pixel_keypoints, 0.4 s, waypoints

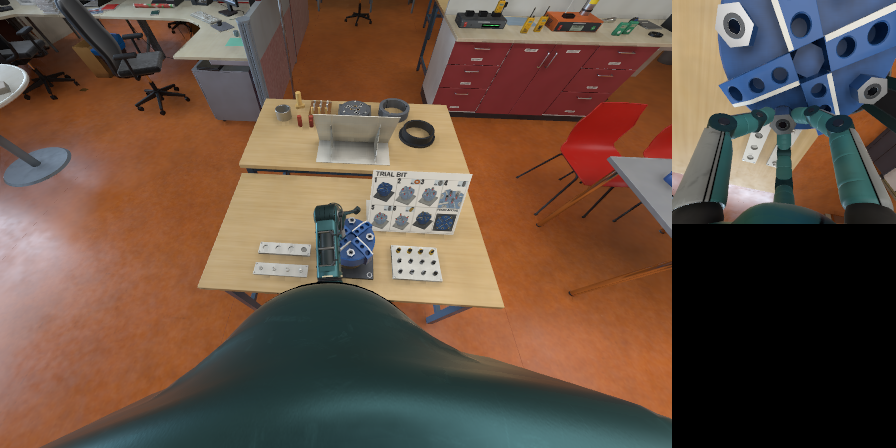R -12 39 873, 0 52 85, -20 84 -51, 22, tips 0 -21 152, 16 9 152, -16 9 152. Camera 962, 0 -53 -85

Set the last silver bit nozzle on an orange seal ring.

R496488502498511496493518508t500513494i484488491m514492492
